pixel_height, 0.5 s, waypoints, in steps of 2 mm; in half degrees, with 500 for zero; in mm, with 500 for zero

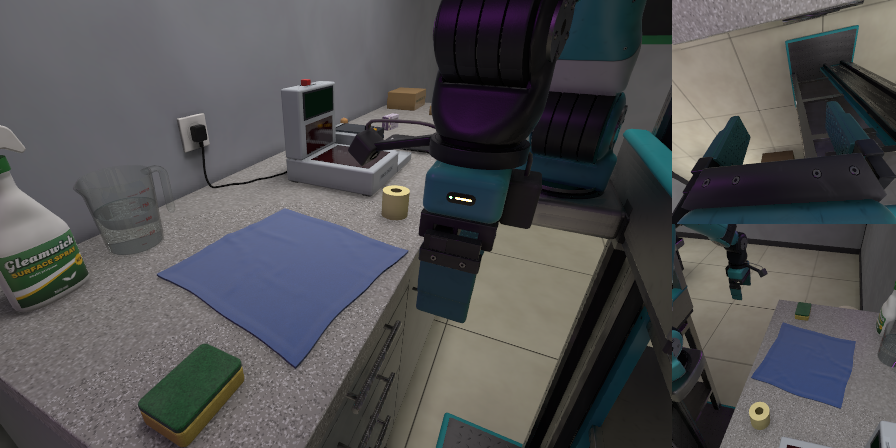R 106 184 261, 0 100 0, 46 0 89, 94. Camera 1275, 0 47 88, 100 1 0

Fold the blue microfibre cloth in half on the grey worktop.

R429269541500501500485
